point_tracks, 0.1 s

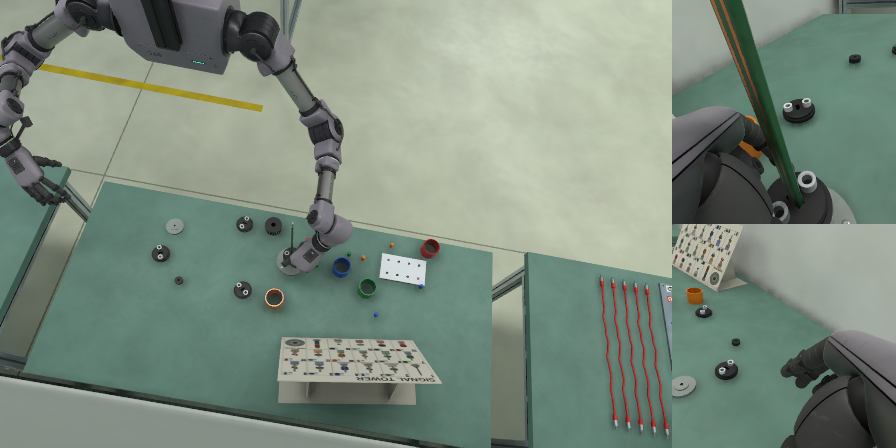R -799 -125 1305, 30 25 92, 36 86 -35, 96, tips 15 -12 123, 26 105 124, 5 106 125, -16 106 122, -40 102 103. L -141 108 1462, -37 14 92, 60 -72 35, 38, tips 16 -8 124, 23 -78 126, 5 -44 63, -12 -43 56, -28 -40 51. Base. Camera 1452, 10 -40 -91
0: (20.7, 164.7, 1.194)
1: (56.9, 163.4, 1.325)
2: (62.8, 196.7, 1.284)
3: (0.015, -0.012, 0.123)
4: (0.026, 0.105, 0.124)
5: (0.005, 0.106, 0.125)
6: (-0.016, 0.106, 0.122)
7: (-0.040, 0.102, 0.103)
10: (303.0, 253.2, 1.351)
11: (297.4, 249.5, 1.472)
12: (286.0, 262.9, 1.451)
13: (0.016, -0.008, 0.124)
14: (0.023, -0.078, 0.126)
15: (0.005, -0.044, 0.063)
16: (-0.012, -0.043, 0.056)
17: (-0.028, -0.040, 0.051)
base: (0.000, 0.000, 0.000)

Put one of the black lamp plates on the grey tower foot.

10: (303.3, 253.1, 1.349)
11: (297.7, 249.4, 1.470)
12: (286.2, 262.9, 1.449)
13: (0.016, -0.007, 0.124)
14: (0.023, -0.079, 0.126)
17: (-0.027, -0.040, 0.051)
